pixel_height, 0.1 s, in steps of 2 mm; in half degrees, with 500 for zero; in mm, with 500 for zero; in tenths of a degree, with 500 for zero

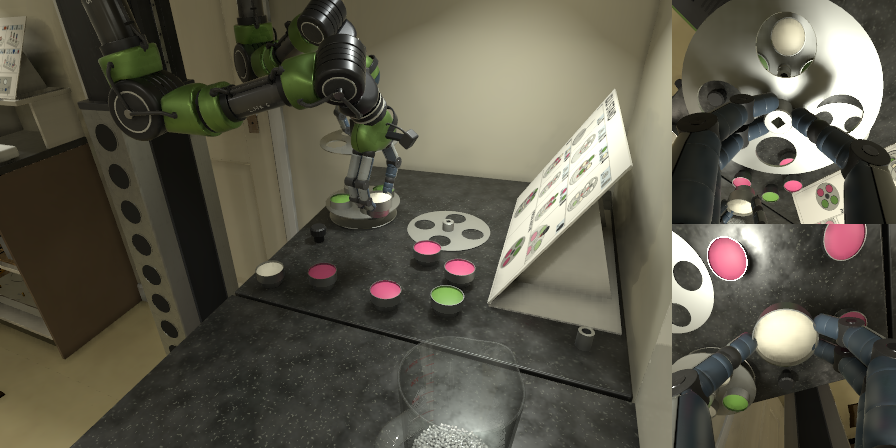R 47 337 717, 1 100 -1, -66 0 -76, 45, tips 0 -31 145, 12 32 146, -12 30 147. L 31 287 948, -2 100 -1, 95 2 32, 12, tips 0 13 144, 12 -13 145, -12 -18 146. Base. Camera 1353, -4 48 88, 100 7 0

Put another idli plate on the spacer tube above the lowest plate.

R376194508500500500485t500511498i500490498m500491498 L359131530498500502488t500484493i500510496m500519492 B500500500
